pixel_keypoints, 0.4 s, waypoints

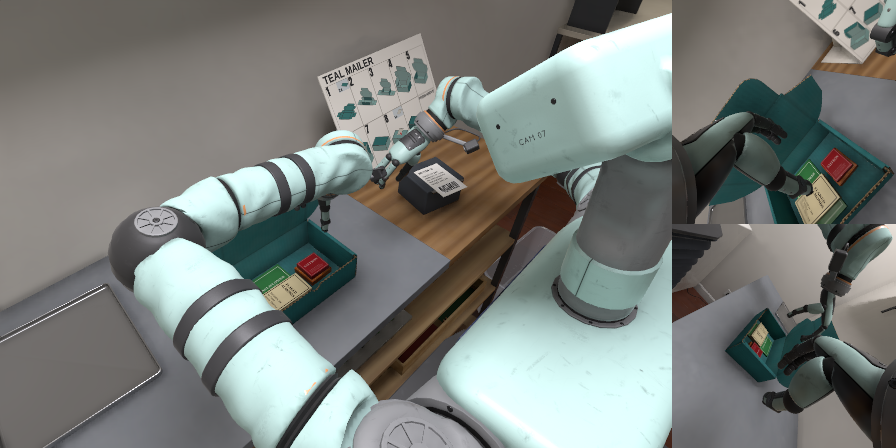R 111 -90 873, -26 60 75, -81 28 -51, 36, tips 12 15 104, 17 64 105, 4 64 105. L -44 -18 799, -2 73 68, 61 55 -57, 64, tips 13 -1 105, 18 -77 106, 4 -77 105. Base. Camera 1575, 0 -73 -68

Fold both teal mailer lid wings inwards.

R576366498564427501542438497t500500500i500500500m500500500 L472382472488483475463450473t500500500i500500500m500499500
